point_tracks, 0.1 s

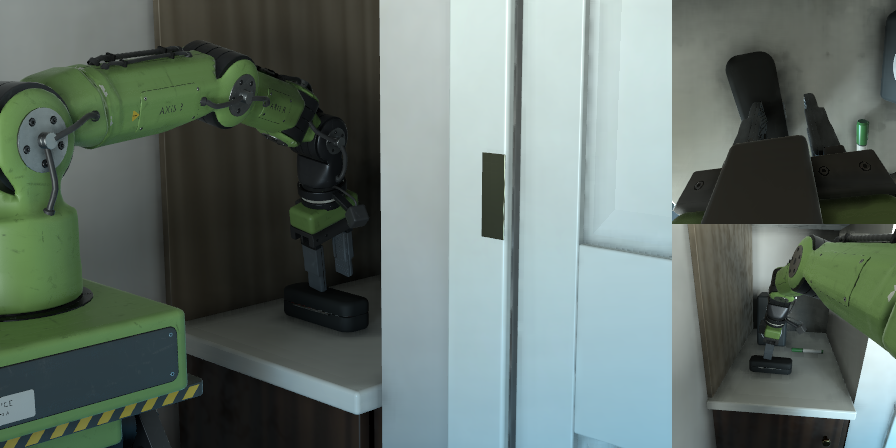R -8 73 1649, 8 88 47, 72 -38 58, 44. Camera 451, -1 -98 -19
0: (322.6, 200.5, 1.592)
1: (314.1, 281.7, 1.630)
2: (345.1, 264.0, 1.667)

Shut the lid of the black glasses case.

0: (324.4, 187.6, 1.583)
1: (311.5, 271.9, 1.617)
2: (351.1, 249.6, 1.664)
